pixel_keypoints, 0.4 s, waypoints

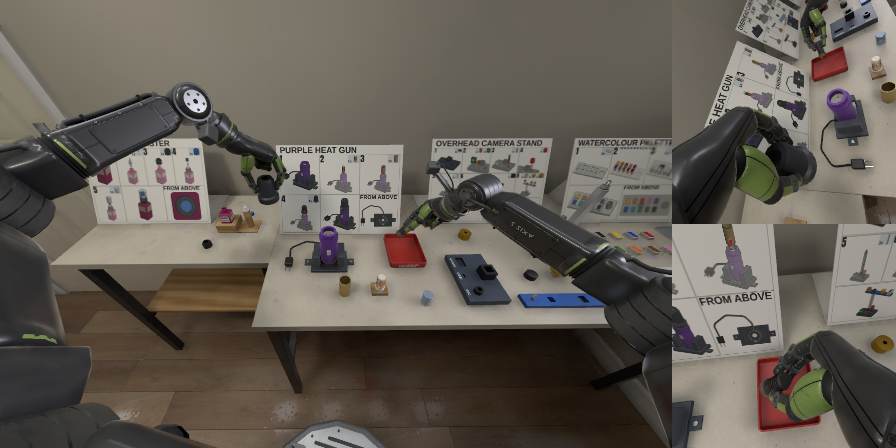R 214 8 657, -57 63 53, 38 -36 85, 15, tips 15 31 124, 24 62 125, 6 60 124, -11 42 56, -22 42 51. L -178 -98 575, 0 76 65, -89 29 -34, 35, tips 15 -21 124, 24 -70 125, 7 -72 125, -10 -43 55, -22 -42 51. Base. Camera 552, 0 -76 -66

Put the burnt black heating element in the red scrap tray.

R608467515573508524574505505t501513496i499491497m500495498r500500500l500500500 L420372500423444504438439495t503468490i497514497m499517493r500501500l500500500 B500500500
